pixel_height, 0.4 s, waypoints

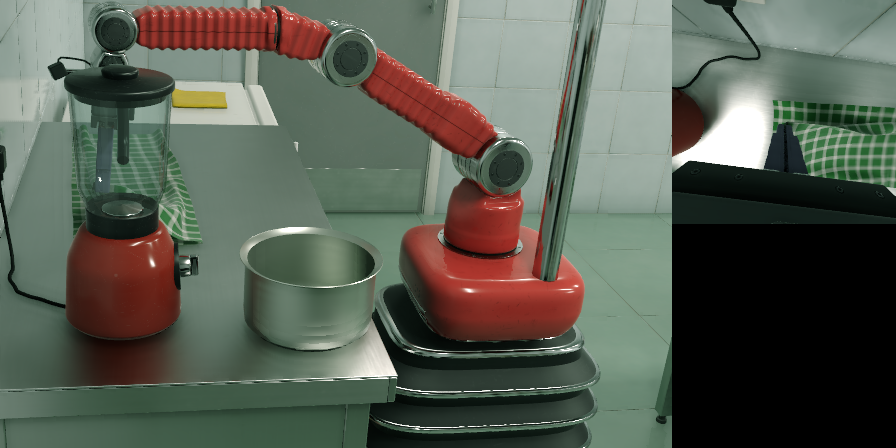R -364 586 1535, -8 100 -3, -18 2 98, 2. Camera 693, 3 38 92, 100 -7 0

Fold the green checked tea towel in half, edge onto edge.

R102182109500500500498
